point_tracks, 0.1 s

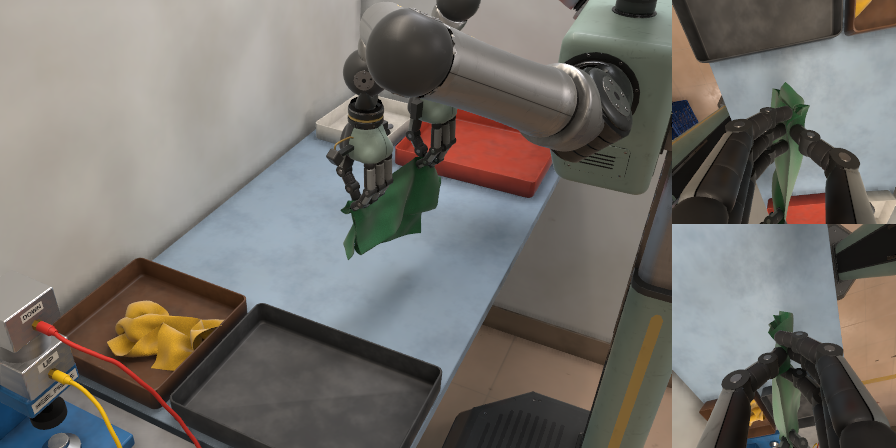R 178 -132 1363, 0 83 56, 74 37 -55, 0, tips 0 -6 146, 23 -1 144, 0 11 149, -23 -1 146. L 48 -48 1241, 0 83 56, -74 -38 56, 2, tips 0 16 145, 23 0 146, 0 -4 148, -23 0 146. Base. Camera 933, 0 -83 -56
0: (431.0, 98.5, 1.296)
1: (422.1, 154.0, 1.369)
2: (430.5, 157.2, 1.358)
3: (0.000, -0.006, 0.146)
4: (0.023, -0.001, 0.144)
5: (0.000, 0.011, 0.149)
6: (-0.023, -0.001, 0.146)
10: (364.1, 135.4, 1.174)
11: (357.5, 194.0, 1.247)
12: (367.1, 198.5, 1.235)
13: (0.000, 0.016, 0.145)
14: (0.023, 0.000, 0.146)
15: (0.000, -0.004, 0.148)
16: (-0.023, 0.000, 0.146)
base: (0.000, 0.000, 0.000)

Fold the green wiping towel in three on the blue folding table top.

0: (433.2, 96.0, 1.326)
1: (424.2, 150.2, 1.400)
2: (432.8, 153.3, 1.389)
3: (0.000, 0.007, 0.140)
5: (0.000, -0.002, 0.144)
6: (-0.023, -0.004, 0.144)
10: (371.8, 133.4, 1.200)
11: (365.3, 191.0, 1.272)
12: (374.1, 194.7, 1.262)
13: (0.000, 0.011, 0.144)
15: (0.000, 0.003, 0.145)
16: (-0.023, 0.003, 0.145)
